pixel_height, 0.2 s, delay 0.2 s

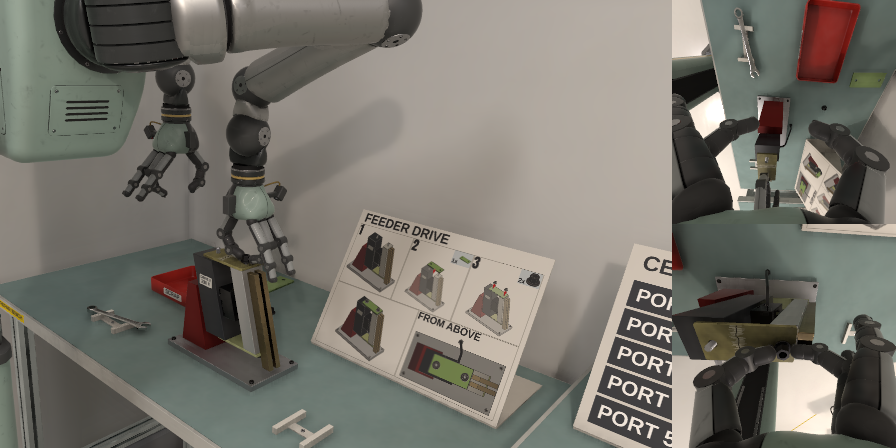R -141 388 1059, 1 100 0, 84 -1 -55, 14, tips 0 -18 129, 23 83 143, 0 14 131, -23 78 145. L -311 311 1241, 1 100 0, 65 0 76, 53, tips 0 36 133, 23 -103 129, 0 -35 135, -23 -103 129. Base. Camera 598, 2 28 96, 100 -6 0

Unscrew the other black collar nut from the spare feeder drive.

R246261209499406500486t500507496i500498501m500489494r500500500 L177191287500500500501t500500499i500500500m500499500r500501500 B500500500
